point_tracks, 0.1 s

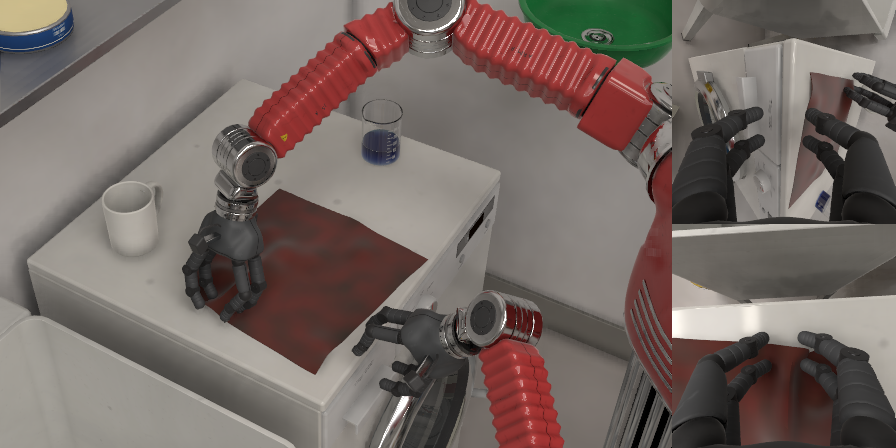R -172 116 1512, -19 89 41, -84 -36 40, 31, tips 19 -24 146, 18 23 146, -18 27 146, -18 -23 146. L 63 189 1438, -61 28 74, -60 -77 -20, 46, tips 18 31 147, 18 -31 147, -18 -31 147, -18 31 147. Camera 1973, 1 -74 -67
0: (231.1, 229.4, 1.463)
1: (233.0, 308.1, 1.502)
2: (205.6, 294.6, 1.522)
3: (0.019, -0.024, 0.146)
4: (0.018, 0.023, 0.146)
5: (-0.018, 0.027, 0.146)
6: (-0.018, -0.023, 0.146)
10: (438.3, 340.2, 1.350)
11: (365.7, 339.4, 1.431)
12: (393.5, 374.4, 1.445)
13: (0.018, 0.031, 0.147)
14: (0.018, -0.031, 0.147)
15: (-0.018, -0.031, 0.147)
16: (-0.018, 0.031, 0.147)

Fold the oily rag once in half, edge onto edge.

0: (231.1, 229.8, 1.463)
1: (236.6, 310.3, 1.500)
2: (202.1, 293.3, 1.525)
3: (0.019, -0.030, 0.146)
4: (0.018, 0.030, 0.146)
5: (-0.018, 0.039, 0.147)
6: (-0.018, -0.030, 0.147)
10: (438.3, 340.1, 1.350)
11: (365.7, 339.3, 1.431)
12: (393.6, 374.4, 1.445)
